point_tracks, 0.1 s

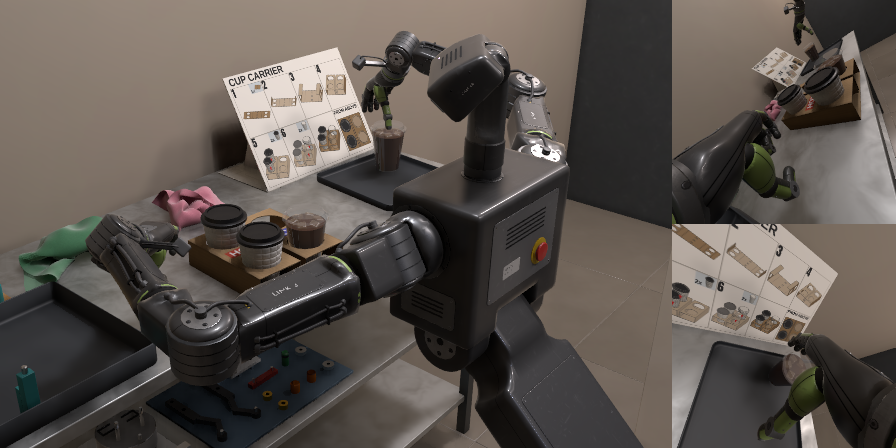R 102 -262 2061, 0 90 43, -35 -40 85, 96, tips 15 -23 117, 21 117 118, 4 117 119, -13 118 115, -28 115 94. L -303 81 1500, 6 67 74, -16 73 -66, 30, tips 16 -16 107, 16 -78 108, 6 -43 74, -10 -40 66, -21 -39 60. Base. Camera 842, 0 -90 -44
0: (377.3, 69.9, 2.010)
1: (385.5, 124.5, 2.012)
2: (367.4, 110.6, 2.111)
3: (0.015, -0.023, 0.117)
4: (0.021, 0.117, 0.118)
5: (0.004, 0.117, 0.119)
6: (-0.013, 0.118, 0.115)
7: (-0.028, 0.115, 0.094)
10: (152.6, 222.9, 1.412)
11: (163.3, 278.5, 1.483)
12: (171.5, 257.2, 1.516)
13: (0.016, -0.016, 0.107)
14: (0.016, -0.078, 0.108)
15: (0.006, -0.043, 0.074)
16: (-0.010, -0.040, 0.066)
17: (-0.021, -0.039, 0.060)
base: (0.000, 0.000, 0.000)

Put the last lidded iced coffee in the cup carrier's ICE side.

0: (383.2, 63.9, 2.056)
1: (388.1, 117.6, 2.058)
2: (376.5, 103.4, 2.160)
3: (0.015, -0.023, 0.118)
6: (-0.013, 0.118, 0.116)
10: (152.5, 223.0, 1.412)
11: (163.3, 278.5, 1.483)
12: (171.5, 257.2, 1.516)
13: (0.017, -0.016, 0.106)
15: (0.006, -0.043, 0.075)
16: (-0.010, -0.040, 0.067)
17: (-0.021, -0.039, 0.059)
